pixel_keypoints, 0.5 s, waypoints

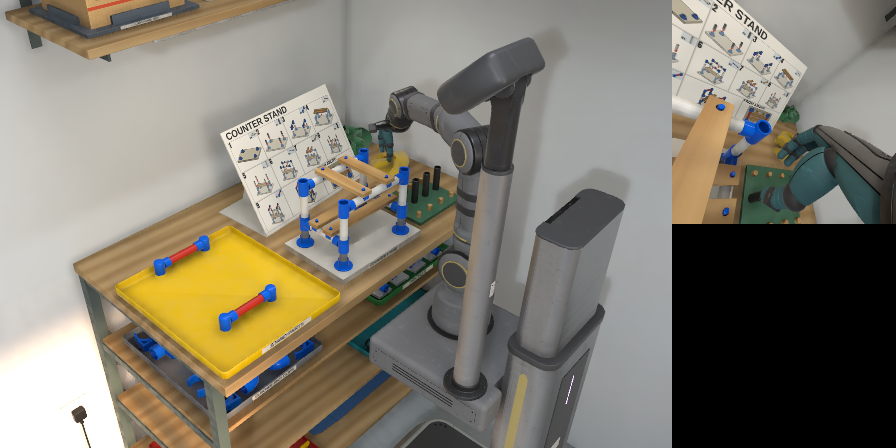R 132 -185 1814, 1 83 56, -19 -55 81, 39, tips 12 14 104, 18 65 105, 4 65 105. Base. Camera 1097, 0 -82 -57

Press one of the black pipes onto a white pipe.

R570366553576430557559418547t500500500i500499500m500500500 B500500500
